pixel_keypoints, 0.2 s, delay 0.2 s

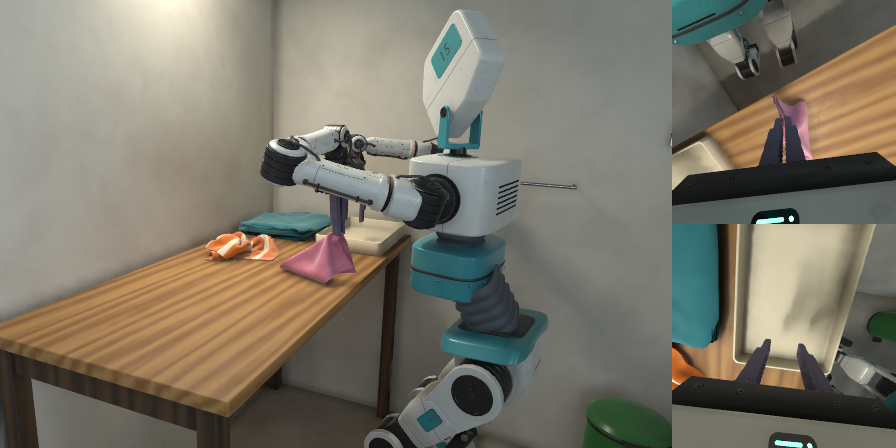R 61 -22 1775, -4 97 23, 93 12 -35, 49. L 8 18 1402, 3 95 29, -67 24 -70, 6. Base. Camera 1290, 4 -97 -23

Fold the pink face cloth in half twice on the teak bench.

R518439500 L502444504499510501507505504
